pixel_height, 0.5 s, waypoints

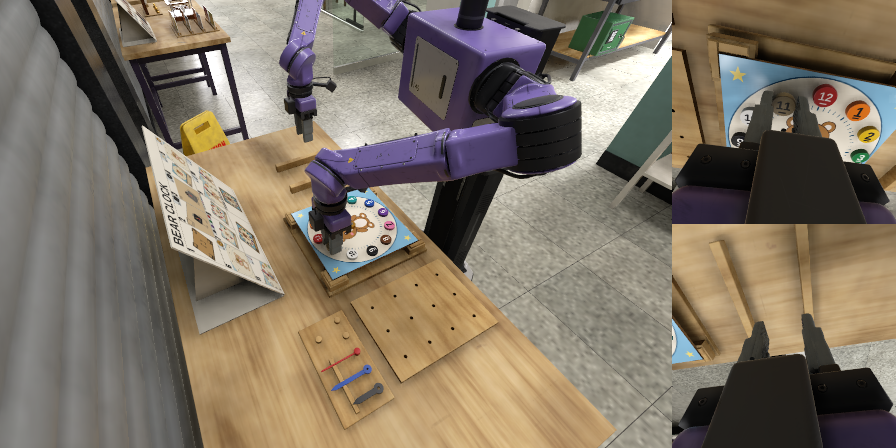R -102 512 858, 0 100 0, -47 0 88, 40. L -18 583 487, 0 100 0, -47 0 88, 26. Base. Camera 646, -1 73 69, 100 2 0

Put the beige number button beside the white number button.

R304133134 L331247050500500500490 B500500500
